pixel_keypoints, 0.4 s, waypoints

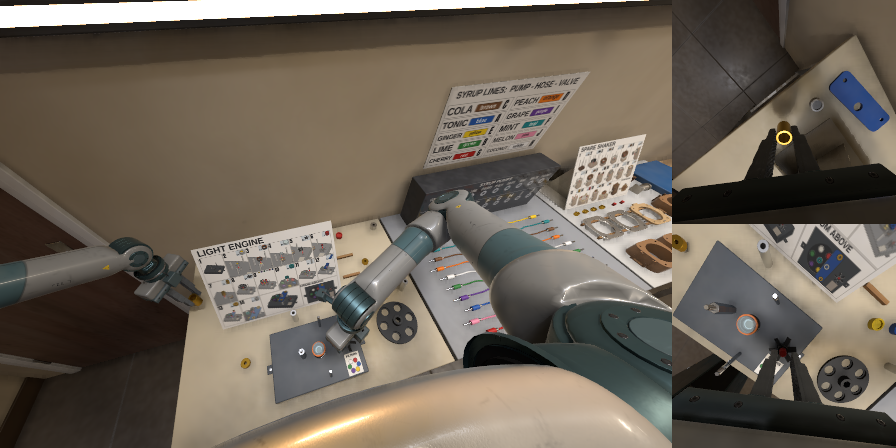R 36 331 651, 0 64 77, 69 -55 46, 24. L -475 244 743, 12 66 74, 24 -74 62, 27. Base. Camera 810, 0 -64 -76

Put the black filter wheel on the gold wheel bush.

R540632525528664517540641526 L320609364353624379344643383 B500500500
